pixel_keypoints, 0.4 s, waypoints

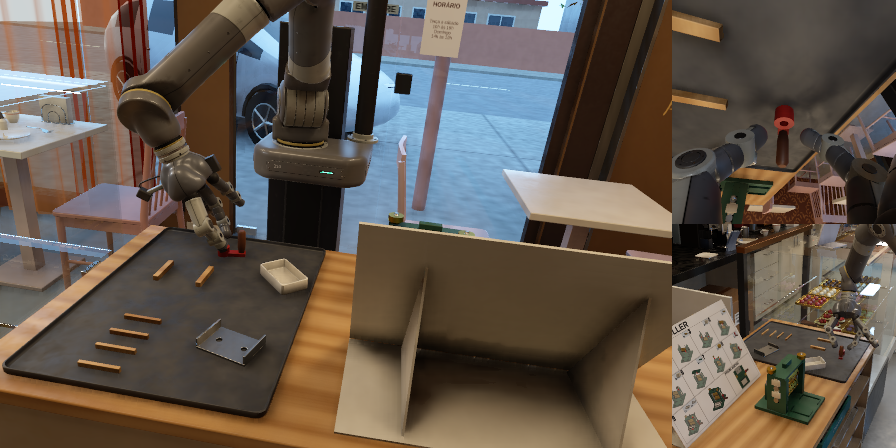R -230 21 958, 39 83 39, -6 -40 91, 35, tips 0 -30 175, 30 125 157, 0 28 178, -30 125 157. Base. Camera 464, 9 -92 -39

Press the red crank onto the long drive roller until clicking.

R355452509383537508388520508t500500500i500500500m500500499r500500500 B500500500
